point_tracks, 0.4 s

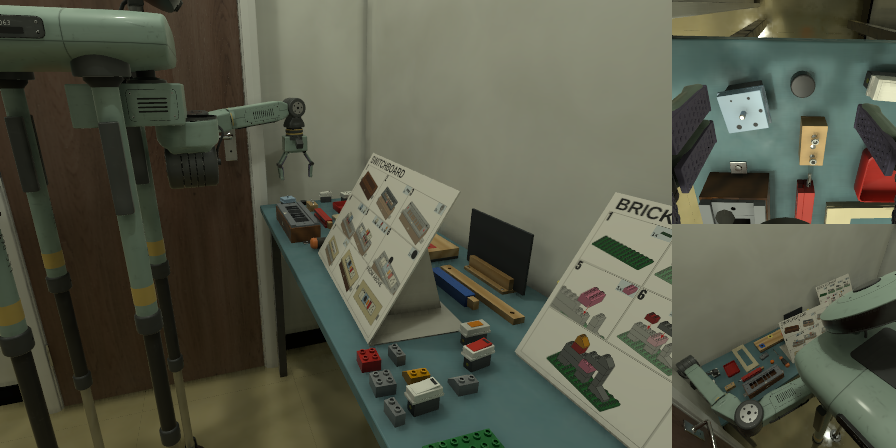R -150 -181 1525, 1 95 32, 95 -11 30, 98. Base. Camera 1184, -1 -95 -32
0: (293.7, 142.3, 1.487)
1: (279.5, 175.8, 1.507)
2: (310.1, 173.5, 1.543)
base: (0.000, 0.000, 0.000)

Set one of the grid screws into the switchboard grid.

0: (296.6, 144.4, 1.480)
1: (287.5, 177.6, 1.506)
2: (307.8, 176.1, 1.530)
